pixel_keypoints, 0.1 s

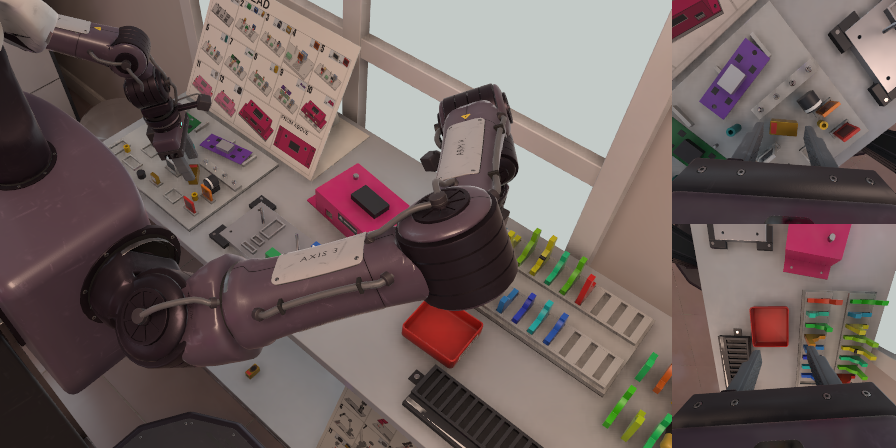R 206 41 1044, 0 63 78, 59 -63 51, 60. L -305 -125 1379, 21 61 76, 4 77 -63, 54. Base. Camera 1038, 0 -63 -77

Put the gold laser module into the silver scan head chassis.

R641463500 L333355509 B500500500
